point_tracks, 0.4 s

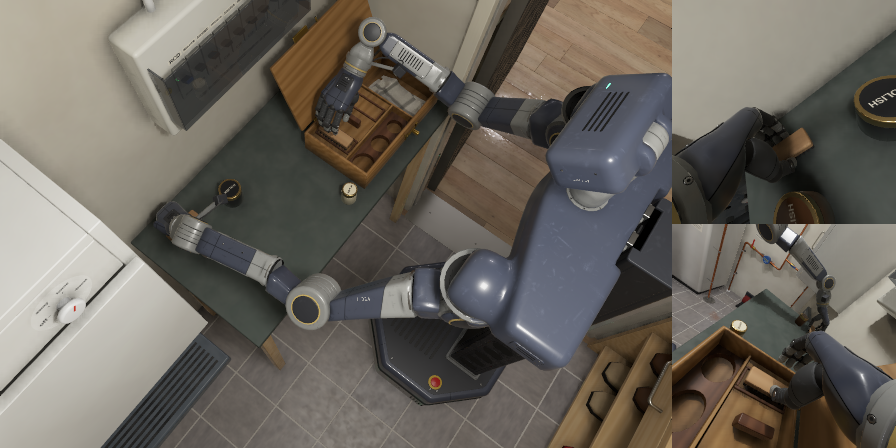R 10 -257 1331, -12 53 84, -56 66 -50, 38, tips 15 20 124, 21 74 126, 4 73 125, -12 74 122, -28 76 109. L -383 2 1322, -2 31 95, 74 64 -19, 29, tips 15 -26 124, 21 -70 125, 4 -70 125, -13 -69 122, -27 -67 110. Base. Camera 2120, 3 -36 -93
0: (345.1, 87.3, 1.231)
1: (345.1, 116.1, 1.346)
2: (332.3, 129.0, 1.317)
3: (0.015, 0.020, 0.124)
4: (0.021, 0.074, 0.126)
5: (0.004, 0.073, 0.125)
6: (-0.012, 0.074, 0.122)
7: (-0.028, 0.076, 0.109)
10: (171.1, 208.1, 1.208)
11: (190.9, 230.1, 1.317)
12: (177.6, 217.8, 1.326)
13: (0.015, -0.026, 0.124)
14: (0.021, -0.070, 0.125)
15: (0.004, -0.070, 0.125)
16: (-0.013, -0.069, 0.122)
17: (-0.027, -0.067, 0.110)
base: (0.000, 0.000, 0.000)

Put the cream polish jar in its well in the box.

0: (348.7, 101.4, 1.211)
1: (352.2, 126.2, 1.332)
2: (331.0, 142.7, 1.297)
3: (0.015, 0.009, 0.124)
4: (0.021, 0.085, 0.126)
5: (0.004, 0.084, 0.125)
6: (-0.012, 0.085, 0.122)
7: (-0.027, 0.085, 0.109)
10: (171.2, 208.2, 1.208)
11: (188.9, 228.3, 1.318)
12: (179.7, 219.7, 1.325)
13: (0.015, -0.046, 0.118)
14: (0.021, -0.059, 0.122)
15: (0.004, -0.064, 0.123)
16: (-0.012, -0.066, 0.121)
17: (-0.027, -0.067, 0.109)
